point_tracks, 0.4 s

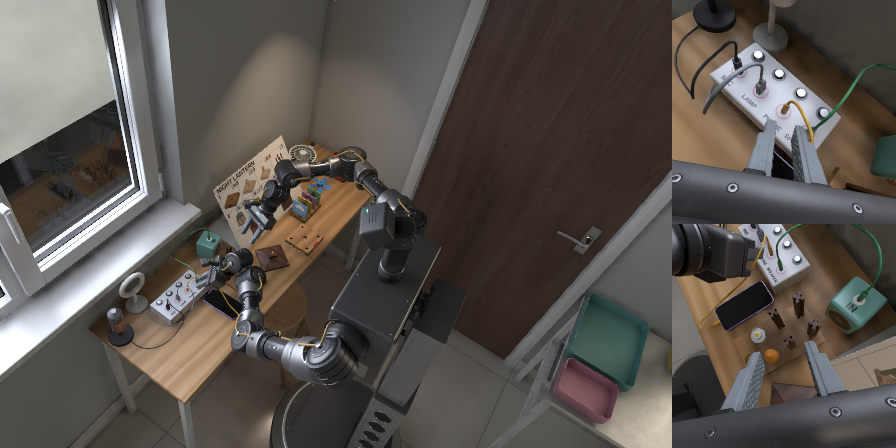R -320 44 1950, -54 76 36, -63 -65 43, 45. L -481 207 1892, -75 41 51, 2 -76 65, 19. Base. Camera 1744, 15 -64 -76
0: (263.5, 209.8, 1.906)
1: (252.4, 241.0, 1.935)
2: (242.5, 229.2, 1.964)
10: (221.3, 269.0, 1.830)
11: (200.4, 277.0, 1.904)
12: (198.4, 286.0, 1.879)
base: (0.000, 0.000, 0.000)

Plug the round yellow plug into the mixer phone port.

10: (226.9, 265.5, 1.815)
11: (205.7, 273.8, 1.889)
12: (203.8, 282.9, 1.864)
